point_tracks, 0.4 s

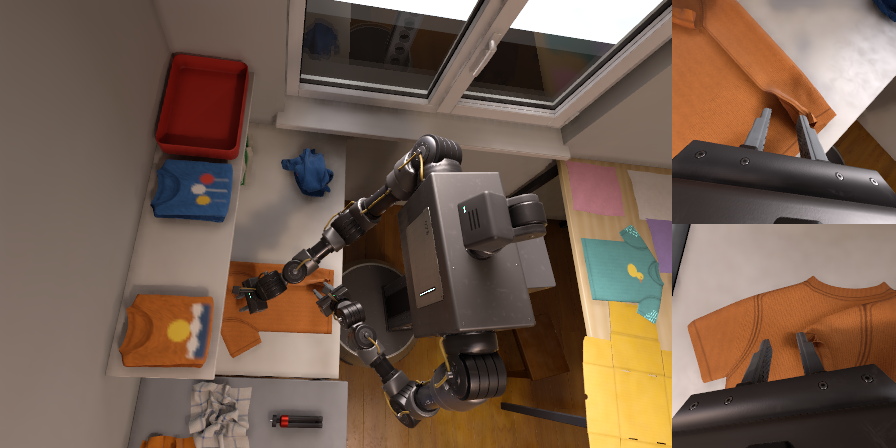R -330 277 1346, -63 41 66, -31 -91 27, 36. L -53 238 1404, -49 -26 83, 80 -52 30, 36. Base. Camera 1434, 14 -33 -93
0: (257.5, 292.1, 1.267)
1: (242.5, 309.8, 1.339)
2: (238.6, 294.5, 1.354)
10: (336.6, 302.5, 1.304)
11: (326.6, 283.9, 1.413)
12: (314.1, 292.7, 1.396)
base: (0.000, 0.000, 0.000)

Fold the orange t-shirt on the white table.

0: (263.6, 289.8, 1.229)
1: (250.5, 309.9, 1.302)
2: (244.5, 294.8, 1.315)
10: (335.0, 306.1, 1.256)
11: (323.5, 289.3, 1.366)
12: (311.7, 299.9, 1.348)
